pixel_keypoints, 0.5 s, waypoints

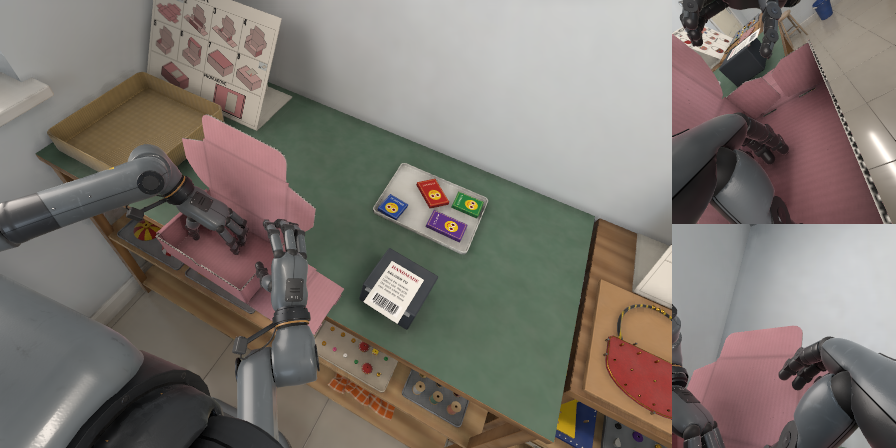R -133 44 747, -46 -47 75, 34 -88 -34, 76, tips 17 0 123, 28 93 125, 6 93 125, -17 95 121. L -271 38 883, -5 58 81, -97 -23 10, 83, tips 17 4 123, 28 -96 125, 6 -96 124, -17 -97 121. Base. Camera 773, 7 -58 -81

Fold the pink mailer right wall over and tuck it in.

R472662481440626486451562472t500498500i500502500m500502500r500500500 L370479511362520508401534510t500498501i500501500m500500501r500500500 B500500500
